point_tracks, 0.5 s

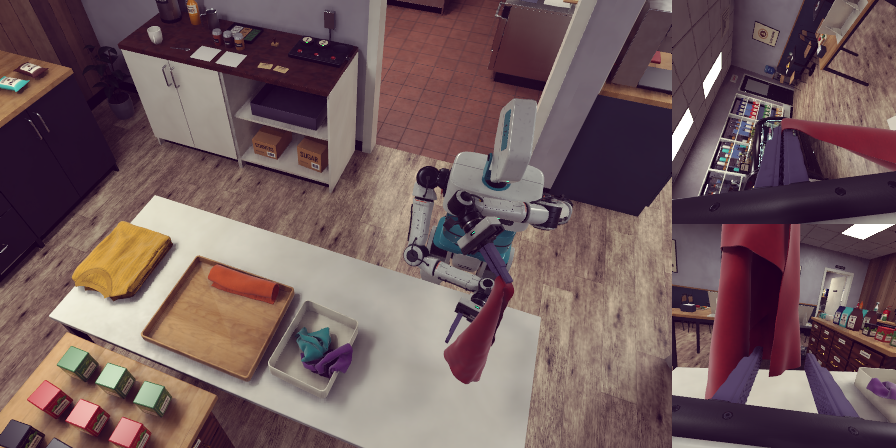R 418 413 1593, -55 68 -49, -83 -42 36, 62. L 455 150 1247, 34 82 -46, -47 57 67, 2. Base. Camera 1721, -1 -64 -77
0: (471.3, 316.3, 1.652)
1: (468.3, 349.6, 1.579)
2: (446.0, 337.4, 1.608)
10: (482.7, 241.5, 1.302)
11: (501.7, 281.0, 1.254)
12: (507.6, 276.9, 1.240)
base: (0.000, 0.000, 0.000)

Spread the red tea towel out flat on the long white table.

10: (482.8, 241.5, 1.302)
11: (501.8, 280.9, 1.254)
12: (507.7, 276.9, 1.240)
